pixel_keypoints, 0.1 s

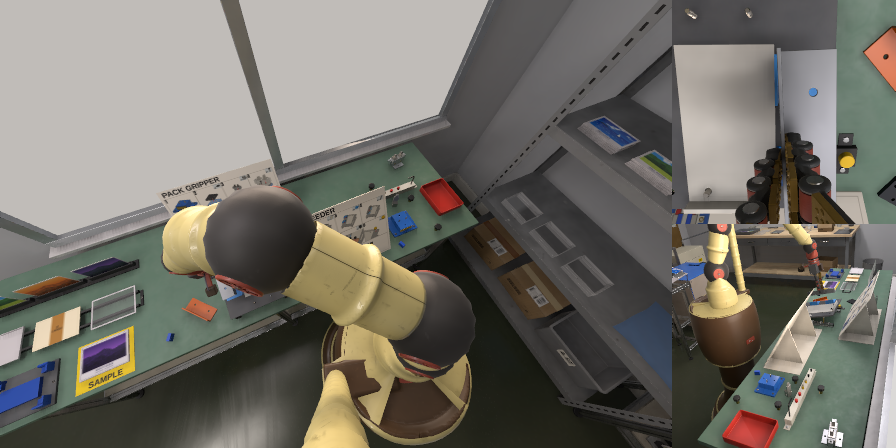R -378 157 809, -9 29 95, -90 39 -20, 2. Base. Camera 955, 0 -48 -88

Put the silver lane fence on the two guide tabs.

R377566530393572525389574527 B500500500
